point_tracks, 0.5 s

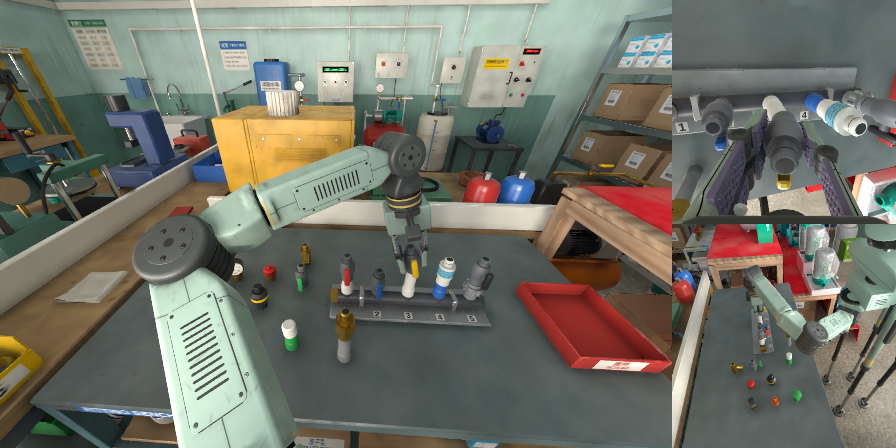R 170 80 547, 26 82 51, 96 -18 -19, 33. Base. Camera 515, 0 -84 -54
0: (405.1, 213.8, 0.485)
1: (398.9, 260.5, 0.552)
2: (423.3, 256.8, 0.542)
base: (0.000, 0.000, 0.000)

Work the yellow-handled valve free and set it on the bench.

0: (400.4, 214.1, 0.484)
1: (400.2, 260.2, 0.549)
2: (419.6, 256.4, 0.540)
